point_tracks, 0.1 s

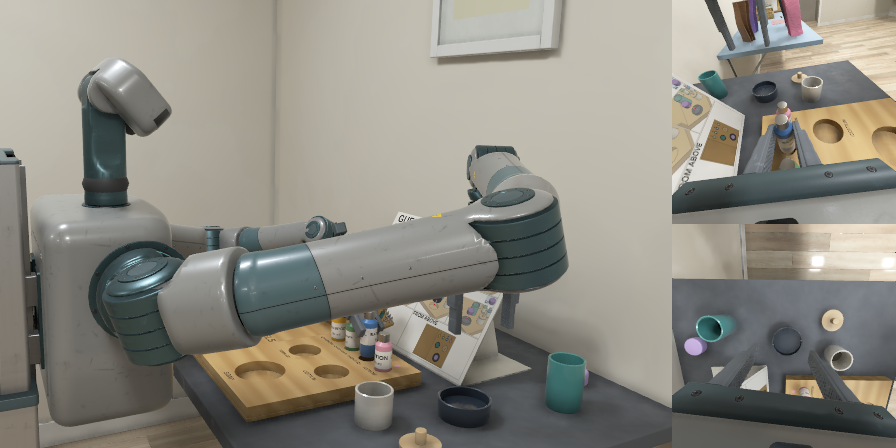R 242 165 1082, -3 98 18, -94 3 -35, 90. L 66 204 1277, 37 70 -62, -88 5 -46, 31. Base. Camera 1324, 3 -98 -18
0: (485.8, 251.7, 1.060)
1: (508.6, 319.1, 1.101)
2: (451.6, 325.0, 1.063)
10: (345.5, 280.9, 1.352)
11: (357.2, 328.3, 1.266)
12: (379.4, 325.1, 1.289)
base: (0.000, 0.000, 0.000)

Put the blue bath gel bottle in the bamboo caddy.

0: (485.6, 251.6, 1.061)
1: (508.6, 319.0, 1.101)
2: (451.5, 324.9, 1.063)
10: (345.6, 284.2, 1.353)
11: (358.7, 331.6, 1.268)
12: (378.1, 328.7, 1.288)
